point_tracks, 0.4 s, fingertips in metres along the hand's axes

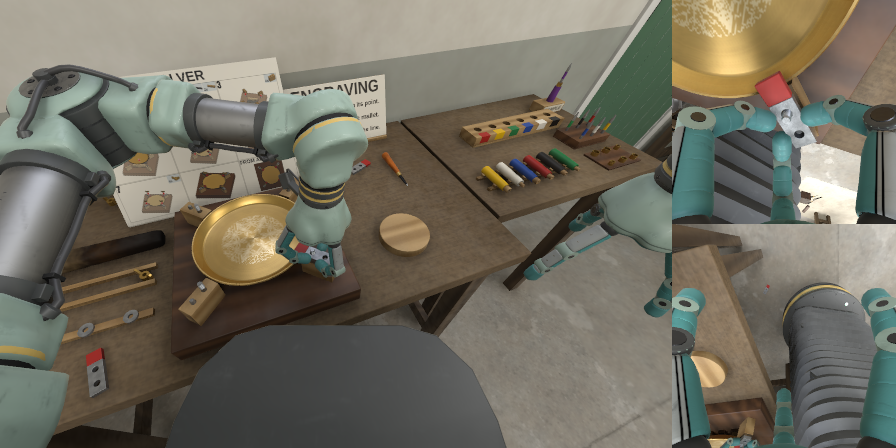R 361 59 395, 0 66 75, -37 70 -61, 142, tips 0 -82 147, 71 40 147, -71 41 147. L -35 63 476, -10 69 72, 38 -64 67, 21, tips 0 25 132, 13 -9 131, -12 -9 131. Base. Head 0 49. Camera 1288, 0 -66 -75
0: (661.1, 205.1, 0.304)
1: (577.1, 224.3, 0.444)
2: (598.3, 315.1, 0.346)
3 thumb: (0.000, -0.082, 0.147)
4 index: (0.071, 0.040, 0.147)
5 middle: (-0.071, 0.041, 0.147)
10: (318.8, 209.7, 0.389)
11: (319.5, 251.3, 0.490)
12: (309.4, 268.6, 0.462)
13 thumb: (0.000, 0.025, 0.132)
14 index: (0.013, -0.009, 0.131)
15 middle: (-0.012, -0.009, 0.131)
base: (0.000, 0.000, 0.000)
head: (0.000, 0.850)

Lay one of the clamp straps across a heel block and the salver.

0: (657.0, 201.7, 0.305)
1: (573.9, 221.9, 0.446)
2: (595.6, 312.0, 0.346)
3 thumb: (0.000, -0.081, 0.147)
4 index: (0.071, 0.041, 0.147)
5 middle: (-0.071, 0.040, 0.146)
10: (318.8, 210.9, 0.391)
11: (317.7, 255.2, 0.486)
12: (311.4, 266.0, 0.469)
13 thumb: (0.000, 0.016, 0.127)
14 index: (0.014, -0.004, 0.130)
15 middle: (-0.009, -0.002, 0.128)
